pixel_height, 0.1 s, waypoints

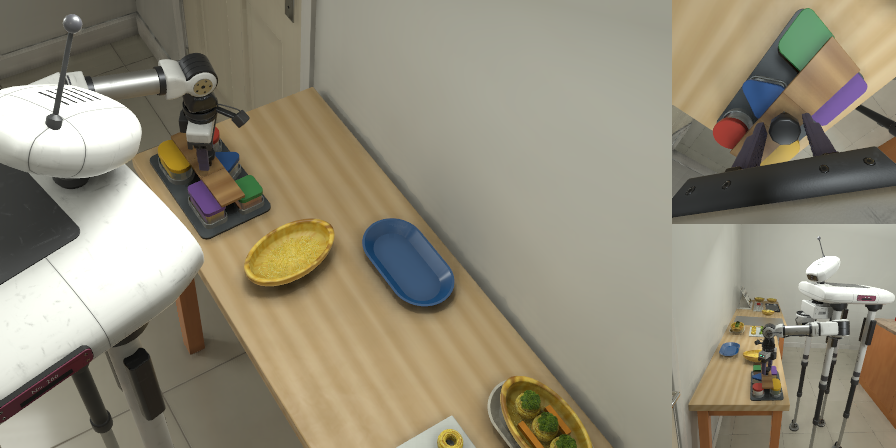R -214 1322 1197, 0 100 0, -4 0 -100, 50. Base. Camera 1418, 4 79 61, 100 -5 0

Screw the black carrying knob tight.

R205154096500489500500 B500500500
